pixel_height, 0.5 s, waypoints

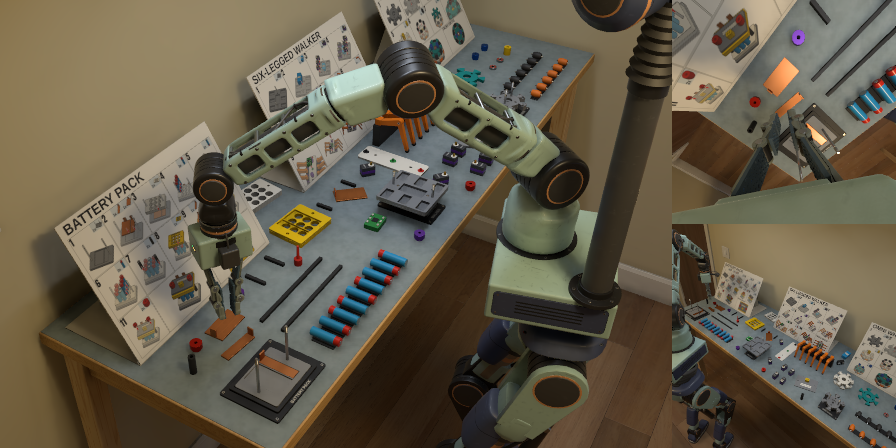R -192 1064 1128, 1 100 0, 89 -1 45, 16. Base. Camera 1173, 0 61 79, 100 -1 0

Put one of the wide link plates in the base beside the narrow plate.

R210312064500432501500
